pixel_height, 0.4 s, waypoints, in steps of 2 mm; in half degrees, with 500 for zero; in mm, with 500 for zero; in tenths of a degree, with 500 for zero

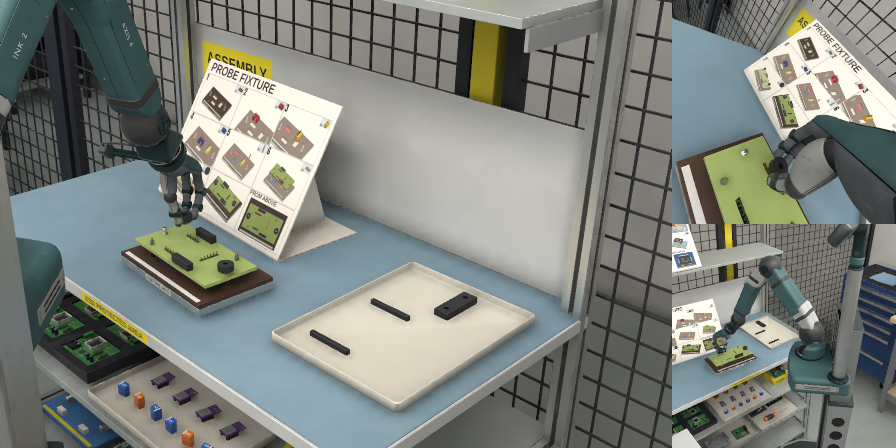R -258 660 1440, 0 100 0, 39 0 92, 20, tips 15 29 124, 24 64 125, 6 64 125. Base. Camera 1608, 1 42 91, 100 -1 0

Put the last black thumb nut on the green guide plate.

R163215467500491501485t502511498i499494499m500496498 B500500500
